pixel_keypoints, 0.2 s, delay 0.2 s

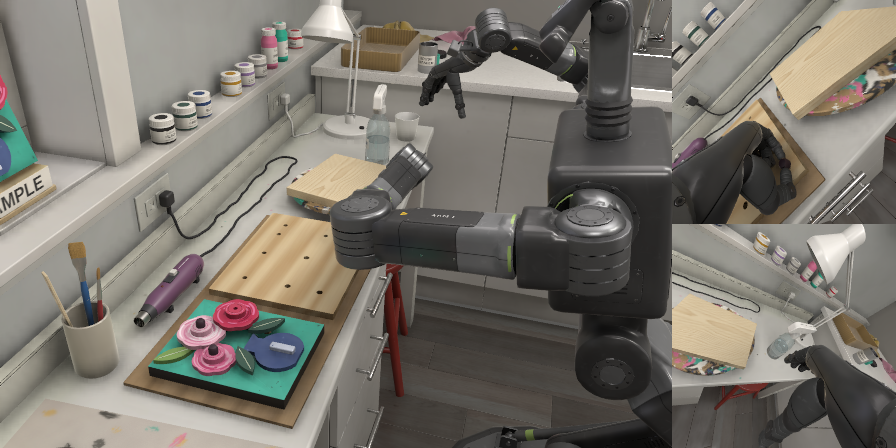R 253 -278 1517, -1 87 49, -66 -38 65, 96, tips 15 -12 123, 21 106 124, 4 106 125, -13 107 122, -28 104 102. L 59 23 1402, -1 86 50, 87 26 -43, 5, tips 17 -31 107, 18 -60 108, 6 -43 74, -10 -40 66, -22 -39 60. Base. Camera 1500, 1 -87 -50

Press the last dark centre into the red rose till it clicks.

R609249500 L527442500530517501522513499t501492496i502509495m500500497r500500497l501500497 B500500500
